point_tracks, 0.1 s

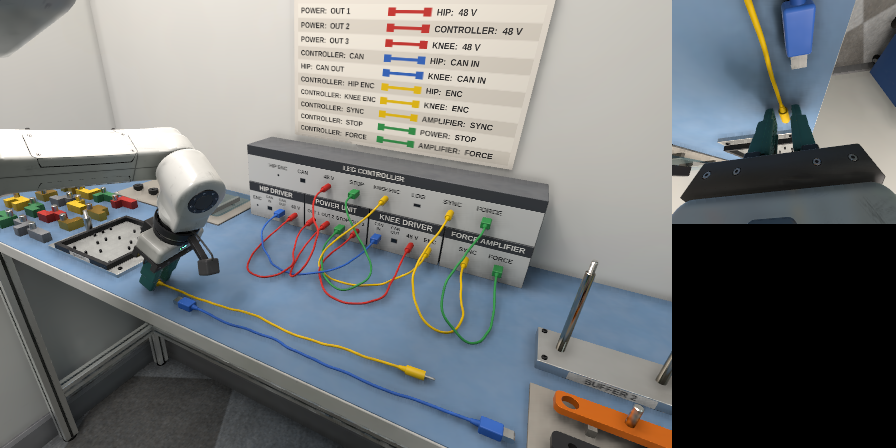R -318 93 667, -50 67 55, -40 39 -83, 23. Base. Camera 407, 4 -90 -44
0: (172.7, 231.0, 0.601)
1: (164.2, 269.8, 0.685)
2: (145.0, 281.9, 0.650)
base: (0.000, 0.000, 0.000)

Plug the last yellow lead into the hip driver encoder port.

0: (172.7, 231.0, 0.601)
1: (159.3, 272.8, 0.676)
2: (150.3, 278.5, 0.659)
